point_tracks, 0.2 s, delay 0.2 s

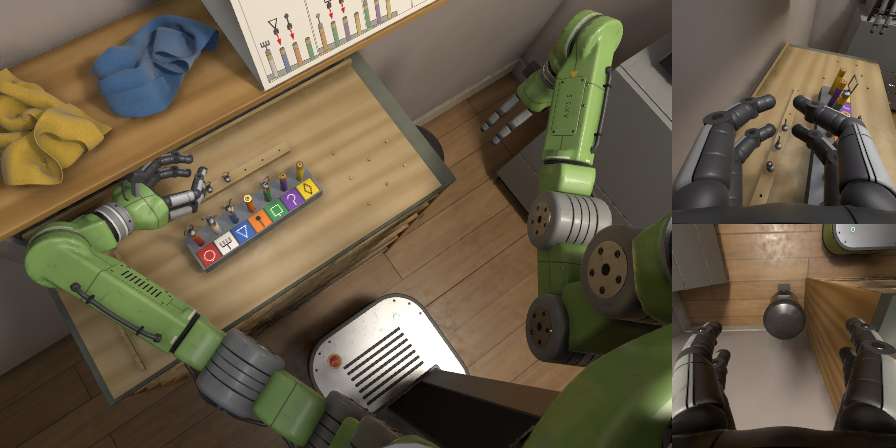R 400 -237 952, -8 27 96, -82 53 -21, 126, tips 18 -74 147, 18 74 147, -18 74 147, -18 -74 147. L -260 -91 776, 53 -54 66, 78 61 -12, 17, tips 18 17 146, 18 -17 147, -18 -17 146, -18 17 147. Base. Camera 894, 8 -27 -96
0: (544.6, 85.0, 0.837)
1: (538.8, 101.0, 0.968)
2: (490.5, 132.0, 0.936)
3: (0.018, -0.074, 0.147)
4: (0.018, 0.074, 0.147)
5: (-0.018, 0.074, 0.147)
6: (-0.018, -0.074, 0.147)
10: (136.3, 206.4, 0.697)
11: (199.1, 178.6, 0.774)
12: (183.8, 166.3, 0.778)
13: (0.018, 0.017, 0.146)
14: (0.018, -0.017, 0.147)
15: (-0.018, -0.017, 0.146)
16: (-0.018, 0.017, 0.147)
base: (0.000, 0.000, 0.000)

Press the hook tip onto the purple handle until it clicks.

0: (545.0, 85.2, 0.837)
1: (539.1, 101.1, 0.968)
2: (490.8, 132.2, 0.936)
10: (143.9, 207.9, 0.760)
11: (202.7, 191.4, 0.846)
12: (190.2, 178.5, 0.851)
13: (0.018, 0.016, 0.147)
14: (0.018, -0.016, 0.146)
15: (-0.018, -0.017, 0.147)
16: (-0.018, 0.018, 0.147)
